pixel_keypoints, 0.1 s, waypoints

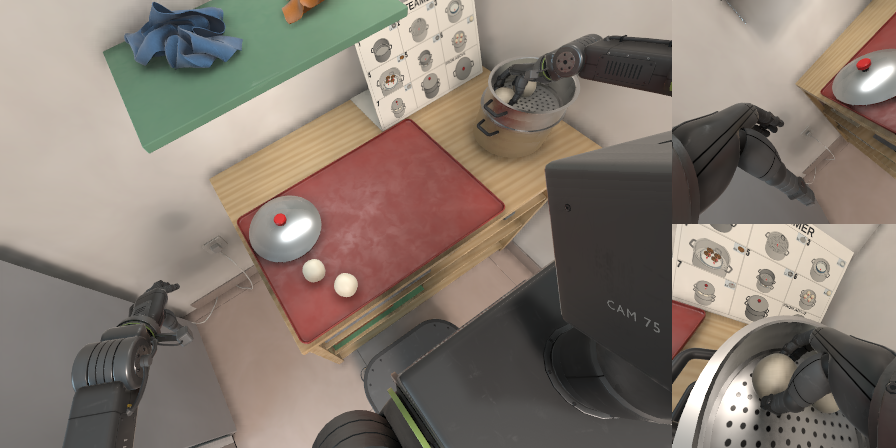R 457 -347 855, -11 49 86, -21 -86 46, 50, tips 13 7 105, 20 70 105, 5 69 105, -9 36 47, -18 35 43. L -309 170 620, 9 37 92, 42 83 -38, 81, tips 13 10 103, 18 -89 104, 3 -90 105, -11 -90 102, -24 -88 86. Base. Camera 793, -13 -45 -89

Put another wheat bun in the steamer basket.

R694245500671318504661298496t500507499i499496500m500497500r501499501l500500500 L303613500349663500337592500 B500500500
